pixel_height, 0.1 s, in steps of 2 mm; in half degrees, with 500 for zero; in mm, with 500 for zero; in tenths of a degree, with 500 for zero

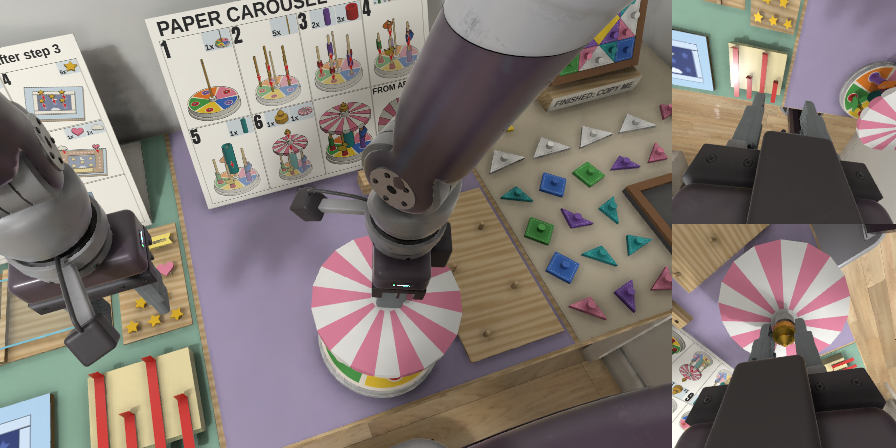R 59 483 214, 0 100 1, -6 1 -100, 27. L -205 439 171, 0 100 0, 95 0 31, 46. Base. Camera 1469, 0 86 52, 100 0 0

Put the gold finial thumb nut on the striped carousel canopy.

R388284492500500500495 L130305515 B500500500
